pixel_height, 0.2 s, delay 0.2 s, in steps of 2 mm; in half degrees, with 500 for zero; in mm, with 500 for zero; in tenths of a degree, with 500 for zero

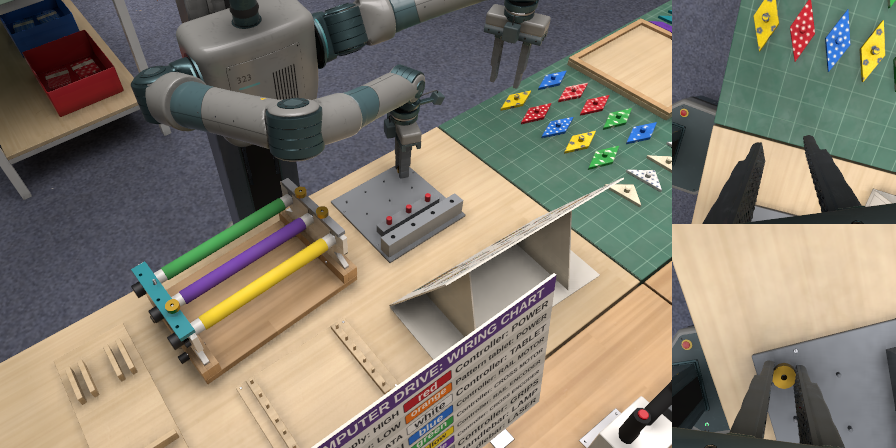R 109 1032 1054, 0 100 0, 21 0 -98, 23. L 356 843 1152, 0 100 0, 86 0 -51, 45. Base. Camera 1902, -4 76 65, 100 6 0

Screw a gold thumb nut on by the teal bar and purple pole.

R400162445500498500477 B500500500
